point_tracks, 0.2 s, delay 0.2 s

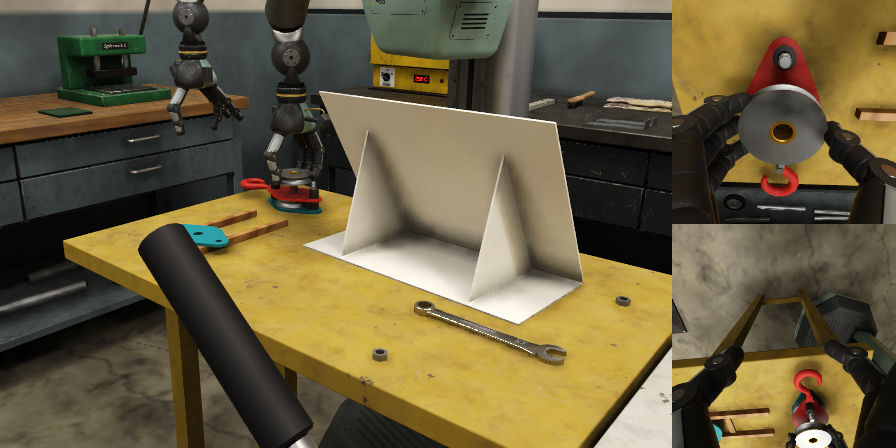R -310 -221 1467, -1 95 32, 68 -23 69, 72, tips 0 -46 145, 23 103 129, 0 44 147, -23 102 129. L -89 -105 1344, 0 95 32, -68 23 -69, 68, tips 0 43 145, 23 -36 146, 0 -43 147, -23 -36 146. Base. Camera 1263, 0 -95 -32
0: (193.3, 69.9, 1.428)
1: (179.4, 127.2, 1.435)
2: (213.4, 122.0, 1.499)
3: (0.000, -0.046, 0.145)
4: (0.023, 0.103, 0.129)
5: (0.000, 0.044, 0.147)
6: (-0.023, 0.102, 0.129)
10: (290.8, 113.6, 1.306)
11: (276.0, 175.8, 1.314)
12: (307.0, 168.3, 1.375)
13: (0.000, 0.043, 0.145)
14: (0.023, -0.036, 0.146)
15: (0.000, -0.043, 0.147)
16: (-0.023, -0.036, 0.146)
base: (0.000, 0.000, 0.000)

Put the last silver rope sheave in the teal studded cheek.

0: (193.3, 69.9, 1.428)
1: (179.3, 127.2, 1.435)
2: (213.4, 122.0, 1.499)
4: (0.023, 0.102, 0.129)
6: (-0.023, 0.103, 0.130)
10: (290.7, 116.2, 1.307)
11: (278.5, 177.7, 1.320)
12: (304.4, 171.4, 1.371)
13: (0.000, 0.029, 0.143)
14: (0.023, -0.028, 0.146)
15: (0.000, -0.035, 0.147)
16: (-0.023, -0.028, 0.145)
